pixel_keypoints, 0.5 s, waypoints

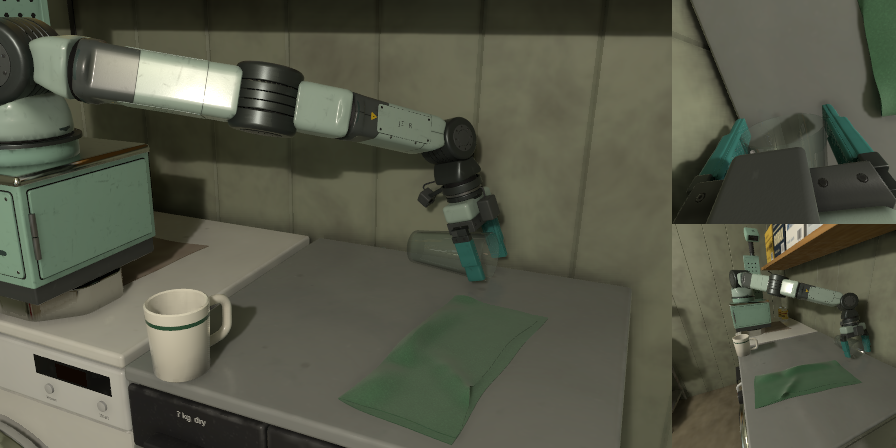R 263 66 1106, 34 92 19, -57 37 -73, 88. Camera 440, 0 -95 -31

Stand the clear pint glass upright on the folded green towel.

R626435493657516491634549494
